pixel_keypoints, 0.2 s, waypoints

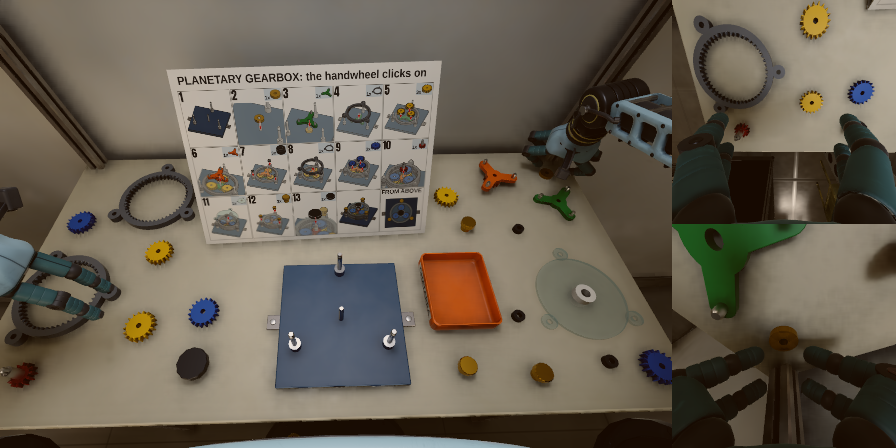R 479 -135 730, 18 25 95, -88 -40 27, 33, tips 19 -25 109, 19 25 110, -19 25 110, -19 -25 110. L -376 99 425, 0 57 83, 100 -2 1, 112, tips 19 66 131, 19 -66 131, -19 -66 131, -19 66 131. Base. Head -1 56. Camera 541, 0 -56 -83

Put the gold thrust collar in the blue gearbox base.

R737375514723421510695408513t500500500i500500500m500500500r500500500 L133545499r500500500 B500500500
